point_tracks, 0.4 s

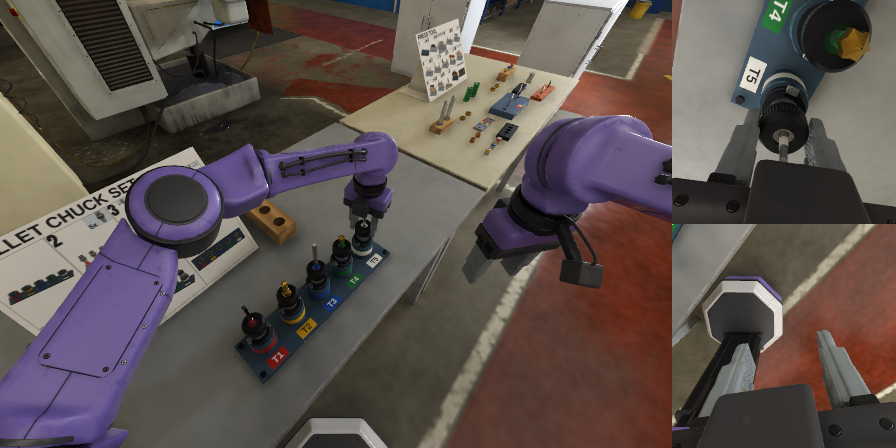R 247 71 426, 0 66 76, 98 -15 13, 59. L 69 6 657, 0 66 76, -88 -37 32, 43. Base. Head 0 49. Camera 1470, 0 -66 -75
0: (532.1, 216.9, 0.335)
1: (467.4, 271.8, 0.421)
2: (512.5, 263.5, 0.431)
10: (367.7, 188.5, 0.567)
11: (351.8, 220.6, 0.667)
12: (374.9, 230.0, 0.648)
base: (0.000, 0.000, 0.000)
head: (-0.001, 0.849)

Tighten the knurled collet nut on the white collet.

0: (532.2, 216.9, 0.335)
1: (467.4, 271.8, 0.421)
2: (512.5, 263.5, 0.431)
10: (367.8, 188.5, 0.567)
11: (351.9, 221.8, 0.665)
12: (374.9, 228.8, 0.650)
